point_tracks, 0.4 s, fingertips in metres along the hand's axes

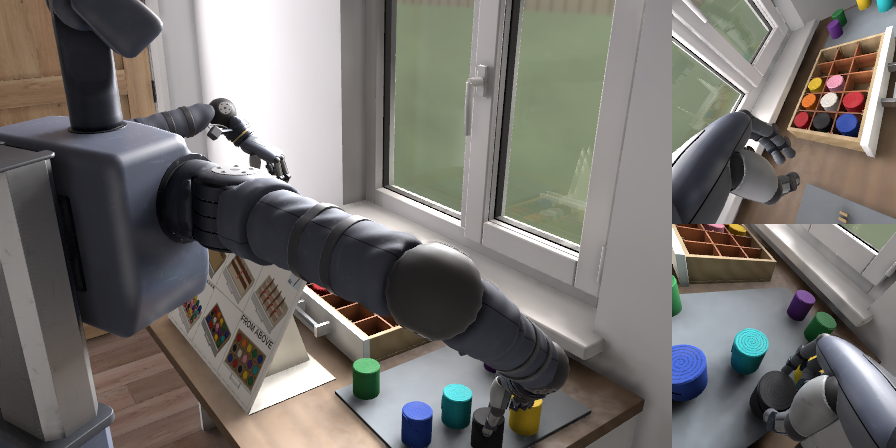R 253 313 1021, -22 86 46, 34 -38 86, 29, tips 15 16 124, 15 77 125, 7 44 70, -10 40 61, -21 39 55. L -162 -86 1562, 10 93 36, -97 1 24, 16, tips 15 -31 125, 24 -62 125, 7 -63 125, -10 -40 66, -21 -39 60. Camera 753, -2 -93 -38
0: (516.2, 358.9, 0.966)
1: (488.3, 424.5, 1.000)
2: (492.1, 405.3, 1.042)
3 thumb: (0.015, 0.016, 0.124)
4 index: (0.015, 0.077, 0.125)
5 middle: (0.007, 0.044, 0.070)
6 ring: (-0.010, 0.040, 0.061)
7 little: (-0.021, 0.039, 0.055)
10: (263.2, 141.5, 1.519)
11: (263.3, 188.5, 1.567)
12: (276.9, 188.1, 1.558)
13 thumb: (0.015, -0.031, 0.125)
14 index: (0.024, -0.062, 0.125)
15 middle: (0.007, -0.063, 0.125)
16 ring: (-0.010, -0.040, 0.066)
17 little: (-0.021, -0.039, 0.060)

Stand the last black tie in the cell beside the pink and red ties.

0: (518.5, 327.1, 0.947)
1: (490.5, 392.1, 0.988)
2: (493.2, 379.3, 1.018)
3 thumb: (0.015, 0.028, 0.123)
4 index: (0.016, 0.065, 0.123)
5 middle: (0.007, 0.044, 0.065)
6 ring: (-0.010, 0.041, 0.057)
7 little: (-0.021, 0.041, 0.052)
10: (263.2, 141.5, 1.520)
11: (263.3, 188.5, 1.567)
12: (276.9, 188.1, 1.558)
13 thumb: (0.015, -0.032, 0.125)
15 middle: (0.007, -0.064, 0.125)
